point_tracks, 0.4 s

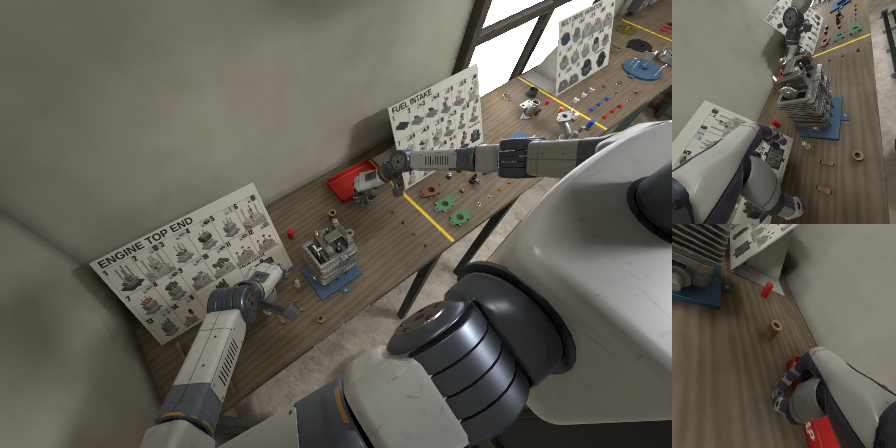R 93 -79 1154, -4 54 84, -100 -6 -1, 2, tips 15 34 124, 16 57 125, 6 45 63, -10 42 56, -21 41 51. L -149 171 818, 0 54 84, -22 82 -53, 81, tips 15 2 124, 24 -95 125, 6 -95 125, -10 -40 66, -22 -39 59. Base. Camera 950, 0 -54 -84
0: (365.7, 177.9, 1.053)
1: (364.7, 200.5, 1.154)
2: (358.4, 200.1, 1.153)
3: (0.015, 0.034, 0.124)
4: (0.016, 0.057, 0.125)
5: (0.006, 0.045, 0.063)
6: (-0.010, 0.042, 0.056)
7: (-0.021, 0.041, 0.051)
10: (266.4, 272.0, 0.717)
11: (268.2, 311.9, 0.791)
12: (281.1, 273.7, 0.844)
13: (0.015, 0.002, 0.124)
14: (0.024, -0.095, 0.125)
15: (0.006, -0.095, 0.125)
16: (-0.010, -0.040, 0.066)
17: (-0.022, -0.039, 0.059)
base: (0.000, 0.000, 0.000)

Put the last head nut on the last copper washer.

0: (366.3, 175.9, 1.040)
1: (365.0, 198.9, 1.141)
2: (359.2, 198.6, 1.141)
3: (0.016, 0.043, 0.122)
4: (0.018, 0.049, 0.122)
7: (-0.021, 0.040, 0.051)
10: (266.5, 272.1, 0.717)
11: (268.2, 312.0, 0.791)
12: (281.1, 273.7, 0.844)
13: (0.015, 0.002, 0.125)
16: (-0.010, -0.040, 0.065)
17: (-0.021, -0.039, 0.060)
